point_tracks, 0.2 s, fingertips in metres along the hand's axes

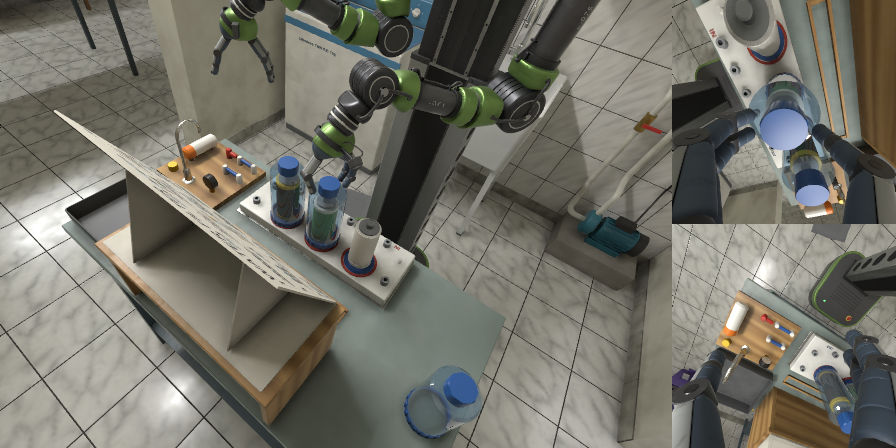R -249 -407 894, -12 64 76, 99 7 10, 126, tips 0 -75 145, 12 74 146, -12 74 146. L -17 -91 752, -11 64 76, -86 31 -39, 62, tips 0 40 145, 12 -39 147, -12 -39 147. Base. Camera 750, 12 -64 -76
0: (237.7, 22.2, 0.803)
1: (214.3, 68.3, 0.887)
2: (269.9, 74.4, 0.901)
3 thumb: (0.000, -0.075, 0.145)
4 index: (0.012, 0.074, 0.146)
5 middle: (-0.012, 0.074, 0.146)
10: (333.2, 138.1, 0.661)
11: (311.3, 187.6, 0.736)
12: (343.2, 177.8, 0.768)
13 thumb: (0.000, 0.040, 0.145)
14 index: (0.012, -0.039, 0.147)
15 middle: (-0.012, -0.039, 0.147)
base: (0.000, 0.000, 0.000)

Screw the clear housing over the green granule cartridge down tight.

0: (237.7, 22.3, 0.803)
1: (214.4, 68.2, 0.887)
2: (269.9, 74.4, 0.901)
10: (334.6, 139.2, 0.660)
11: (313.2, 189.9, 0.732)
12: (342.5, 177.4, 0.770)
13 thumb: (0.000, 0.041, 0.145)
14 index: (0.012, -0.040, 0.147)
